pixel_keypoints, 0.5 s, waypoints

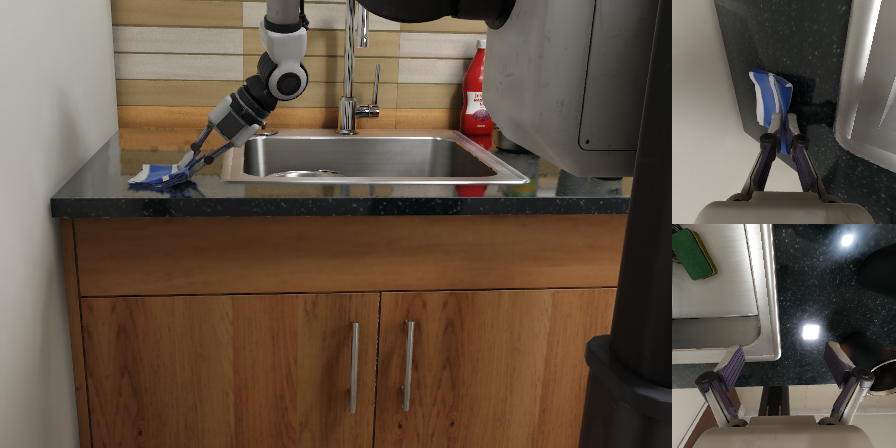R 343 -183 1325, -2 96 30, 99 -1 11, 96. L -242 -96 1204, -72 65 22, 69 69 20, 4. Camera 469, 3 -95 -30

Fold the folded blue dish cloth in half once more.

R693248500656348500717349500 L404337500360421501347403500
